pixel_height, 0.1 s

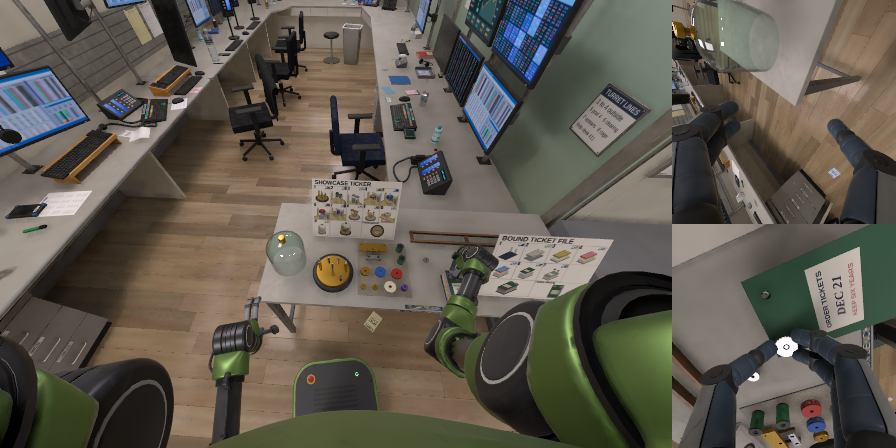R 506 911 403, -2 100 -4, -30 -5 -95, 14, tips 0 -16 144, 12 16 146, -12 16 146. L -269 813 197, -13 71 69, 13 70 -70, 98, tips 0 58 145, 12 -57 146, -12 -57 147. Base. Camera 989, 0 81 59, 100 0 0

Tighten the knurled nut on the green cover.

R452271079501511499486t500523488i500482493m500481492 L257315176500500500501t500500500i500499500m500500500 B500500500
